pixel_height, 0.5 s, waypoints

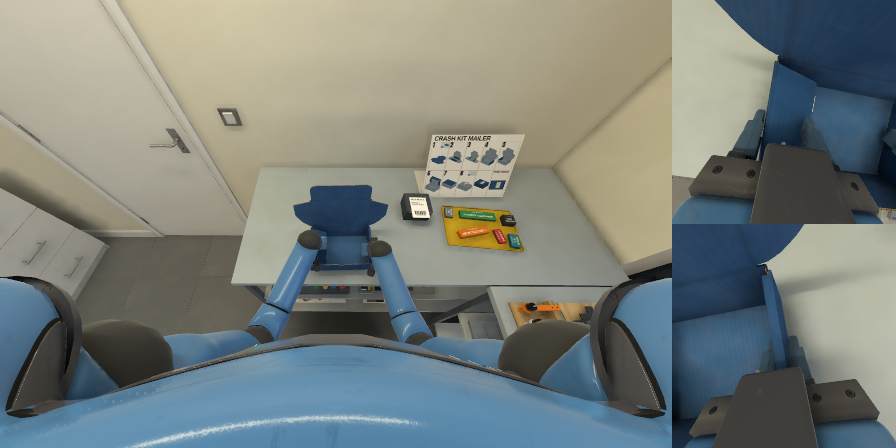R 145 880 431, -2 87 49, 100 1 2, 17. L -83 835 423, 0 91 42, 100 -1 2, 53. Base. Head 0 58. Camera 907, 0 85 53, 100 0 0

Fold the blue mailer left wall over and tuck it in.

R368248016502500500500 L314245055510500502476 B500500500
